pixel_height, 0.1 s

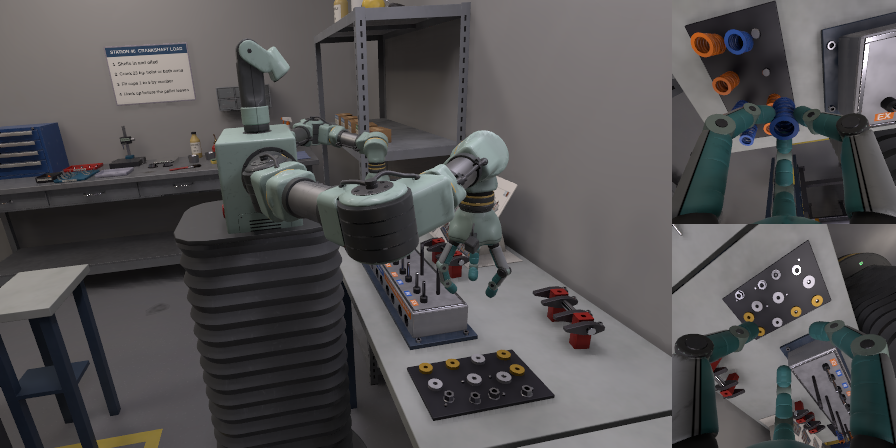R 232 390 715, 0 100 0, -64 0 77, 59, tips 0 -38 146, 32 19 146, -32 19 146. L 123 482 1443, 1 100 0, 47 0 -88, 23, tips 0 20 146, 17 -9 146, -17 -9 146. Base. Camera 625, -2 34 94, 100 6 0

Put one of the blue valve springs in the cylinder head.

R471282234500500500501t500500500i500500500m501500500 L375210168501497501485t500485493i480510489m520511488
